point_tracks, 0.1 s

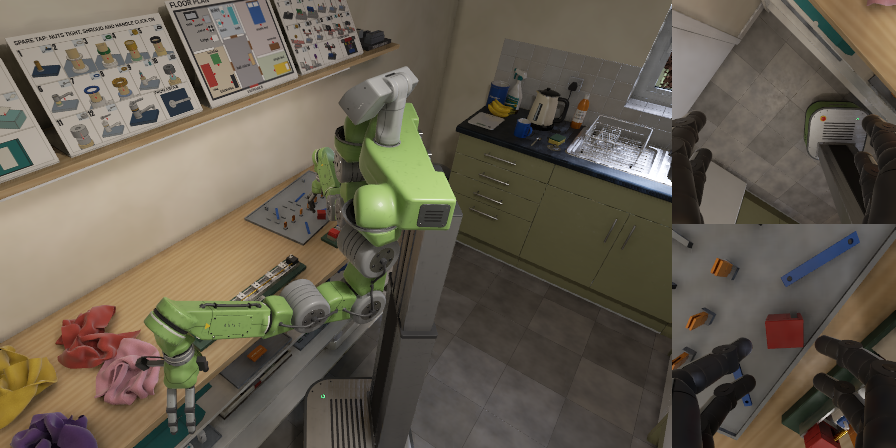R -64 -71 1972, -5 80 60, 100 0 9, 52, tips 18 -34 147, 18 34 147, -18 34 147, -18 -34 146. L -325 385 994, -5 80 60, -4 -60 80, 126, tips 18 74 147, 18 -74 147, -18 -74 147, -18 74 147. Base. Camera 2068, 5 -80 -60
0: (321.5, 183.9, 1.900)
1: (312.5, 206.9, 1.969)
2: (328.8, 207.0, 1.975)
3: (0.018, -0.034, 0.147)
4: (0.018, 0.034, 0.147)
5: (-0.018, 0.034, 0.147)
6: (-0.018, -0.034, 0.146)
10: (181.0, 362.3, 0.922)
11: (196.3, 366.9, 1.053)
12: (181.9, 426.6, 0.936)
13: (0.018, 0.074, 0.147)
14: (0.018, -0.074, 0.147)
15: (-0.018, -0.074, 0.147)
16: (-0.018, 0.074, 0.147)
base: (0.000, 0.000, 0.000)

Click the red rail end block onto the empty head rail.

0: (321.5, 184.5, 1.901)
1: (312.5, 207.4, 1.971)
2: (328.7, 207.5, 1.977)
6: (-0.018, -0.034, 0.147)
10: (181.1, 362.4, 0.922)
11: (196.4, 366.9, 1.052)
12: (182.0, 426.7, 0.936)
